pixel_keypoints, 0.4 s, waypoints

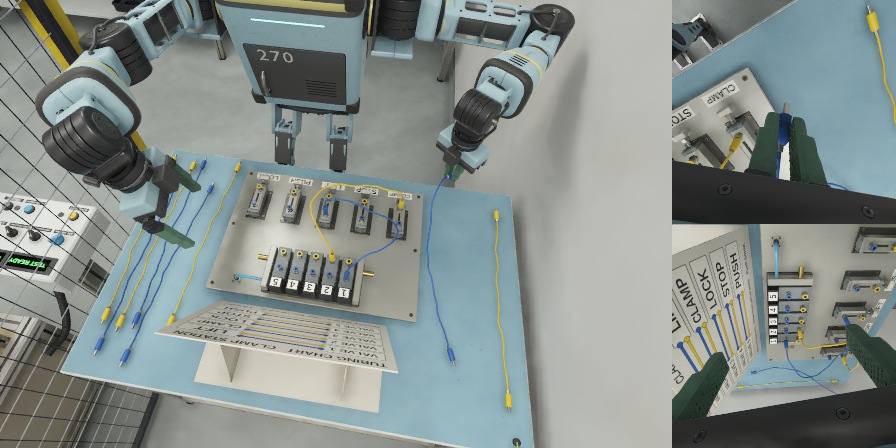R -265 -20 676, 36 45 82, -9 -86 51, 110. L 291 -124 935, 3 49 87, 63 67 -40, 11. Base. Camera 911, 1 -51 -86

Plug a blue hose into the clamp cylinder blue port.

R301428500 L623372489603431480599423478 B500500500
